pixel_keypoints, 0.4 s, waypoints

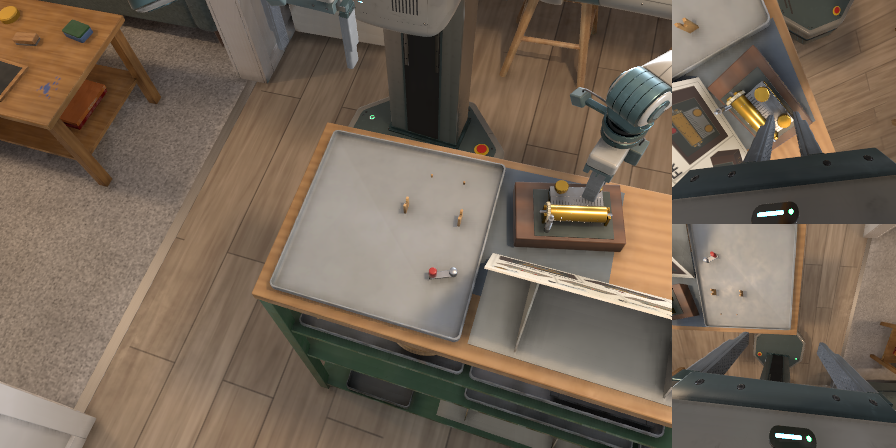R -34 -308 1049, 14 46 88, -89 -33 31, 128. L 489 -72 1118, 13 46 88, 59 -75 30, 34. Camera 1955, -14 -47 -87

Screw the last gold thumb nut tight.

R467159500 L774388500749425504764459496
